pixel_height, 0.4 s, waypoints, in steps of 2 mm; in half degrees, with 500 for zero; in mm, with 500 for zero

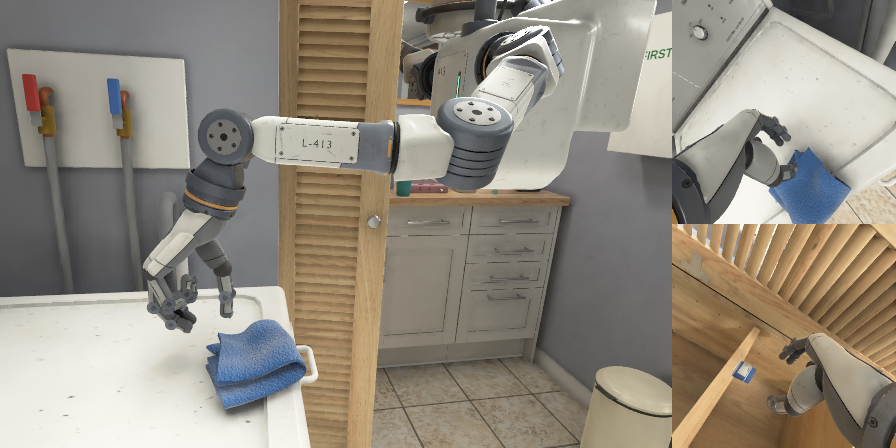R -143 86 1127, -98 12 -16, 16 1 -99, 59, tips 15 10 124, 24 84 126, 6 83 125, -10 40 66, -22 39 59. L -153 249 466, 31 95 -1, 95 -31 6, 34, tips 15 -22 124, 24 -71 125, 6 -71 125, -10 -40 66, -21 -39 60. Camera 1256, 1 26 96, 100 -4 0

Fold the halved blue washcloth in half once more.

R280141585500500500501t500499500i500500500m500500500r500500500l500500500 L209309502501548491500t500500500i500500500m500500500r500500500l500500499
